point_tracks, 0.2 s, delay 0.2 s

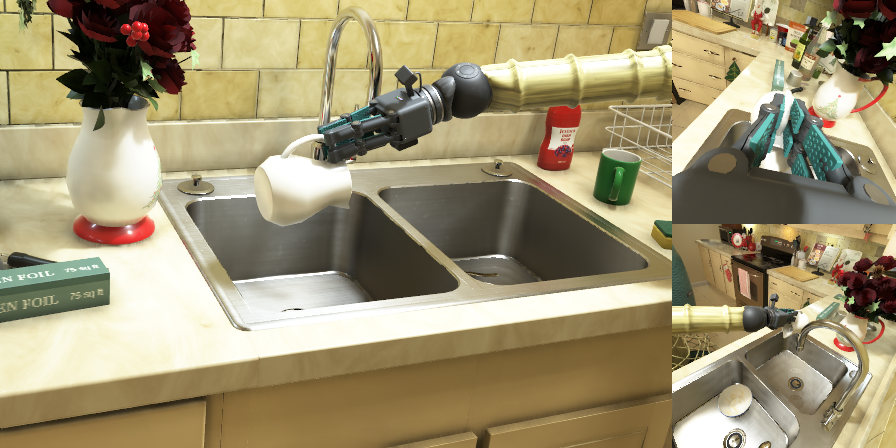R -2 -123 1346, -89 37 -28, -42 -40 81, 11. Camera 1549, 10 -91 -40
0: (403.0, 113.6, 1.379)
1: (337.9, 144.2, 1.334)
2: (329.3, 137.5, 1.359)

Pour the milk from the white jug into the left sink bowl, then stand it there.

0: (419.1, 122.3, 1.406)
1: (355.0, 134.6, 1.346)
2: (348.6, 130.4, 1.362)
